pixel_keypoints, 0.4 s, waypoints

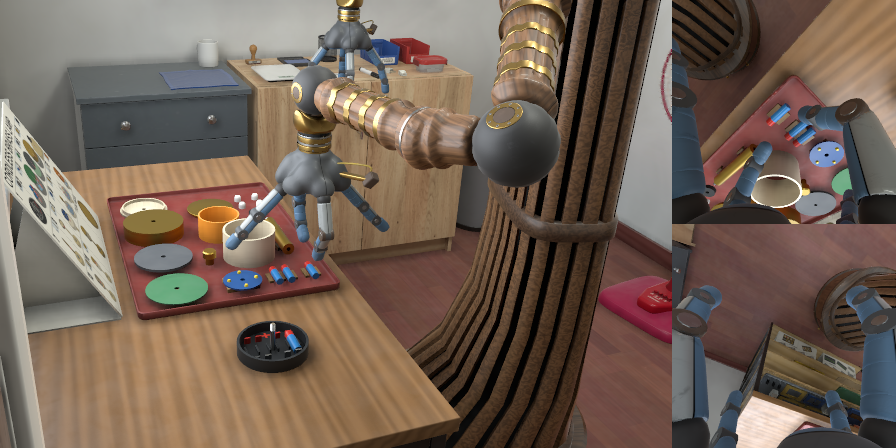R 26 -375 2050, -4 91 42, 9 42 -90, 195, tips 0 -110 179, 109 0 179, 0 109 179, -109 0 179. L -46 33 1368, -5 91 42, 36 41 -84, 57, tips 0 38 179, 144 0 160, 0 -38 179, -146 0 157. Base. Camera 681, 4 -91 -42

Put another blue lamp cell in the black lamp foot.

R510229500t500500500i500500500m500500500r500500500 L477442513482547511468518514t500500500i503500497m500500500r500500500 B500500500
